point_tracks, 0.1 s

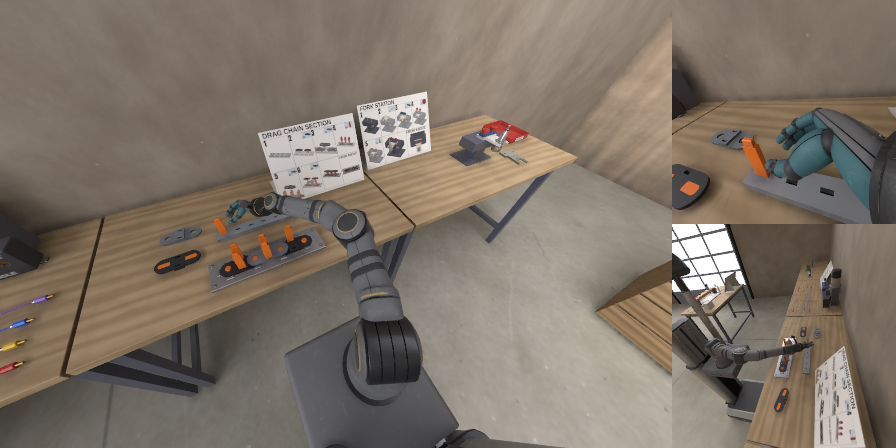R -389 -22 826, -75 64 17, -44 -67 60, 25, tips 13 20 104, 17 58 105, 3 58 105. Base. Head -26 49. Camera 685, 0 -66 -75
0: (251.5, 195.4, 0.805)
1: (230.4, 221.1, 0.812)
2: (228.4, 213.0, 0.839)
3: (0.013, 0.020, 0.104)
4: (0.017, 0.058, 0.105)
5: (0.003, 0.058, 0.105)
base: (0.000, 0.000, 0.000)
head: (-0.450, 0.849)

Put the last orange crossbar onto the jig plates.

0: (244.7, 200.2, 0.805)
1: (223.5, 225.6, 0.813)
2: (221.9, 218.0, 0.838)
3: (0.013, 0.023, 0.104)
head: (-0.448, 0.849)
